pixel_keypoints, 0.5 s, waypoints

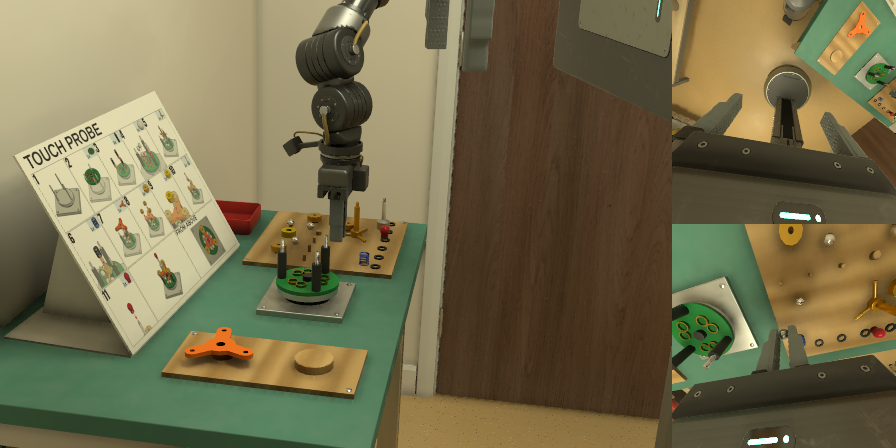R 3 13 1516, -3 94 34, 21 -32 92, 13. L 111 -166 872, -3 94 34, -18 -34 92, 110. Camera 592, 3 -94 -34

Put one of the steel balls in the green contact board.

R466356415463476419468468417 L626093499596219499639254499
